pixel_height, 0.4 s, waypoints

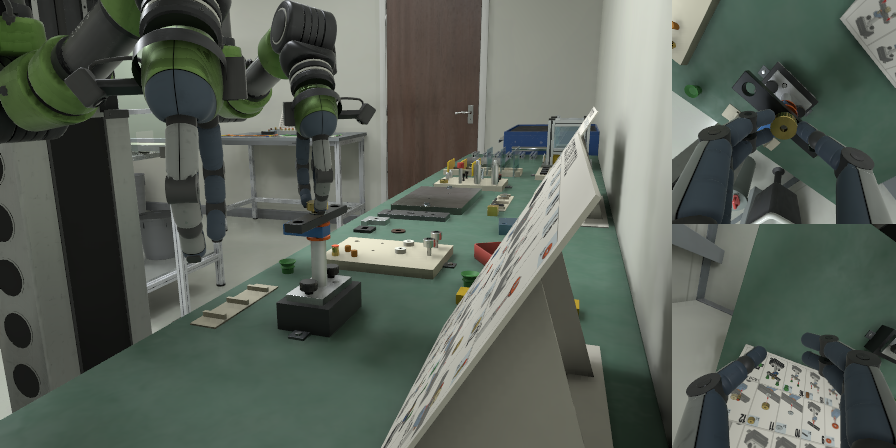R -113 101 422, 0 100 0, -12 0 99, 38, tips 0 -28 145, 12 27 147, -12 27 147. L -30 136 746, -1 100 4, 23 4 -97, 23, tips 0 22 146, 12 -18 147, -12 -19 146. Base. Camera 313, -1 23 97, 100 3 0

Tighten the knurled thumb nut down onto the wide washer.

R197231212t500500501i500500500m500500500 L316198176500544500481t500469483i500524489m500524489 B500500500
